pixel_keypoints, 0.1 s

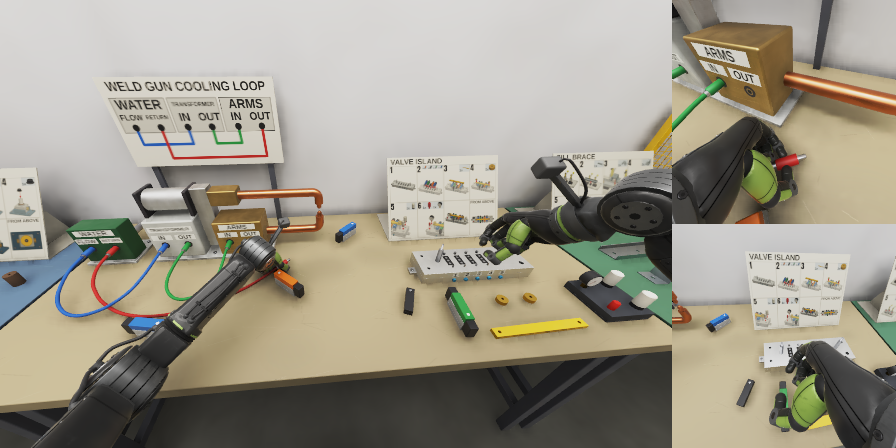R 299 57 460, -50 68 53, 36 -39 85, 19, tips 17 23 106, 17 71 108, 6 44 74, -10 40 66, -22 39 59. L -177 136 731, 40 55 74, 77 24 -59, 5, tips 17 -28 107, 19 -52 108, 6 -43 72, -10 -40 64, -21 -39 57. Base. Head -4 34. Camera 519, 0 -83 -56

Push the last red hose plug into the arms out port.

R700478501645549495641532506t500500500i499500500m500500500l501500500 L421537502447564506444561498t500493497i502509495m500500497r500500497l501500498 B500500500 E500500
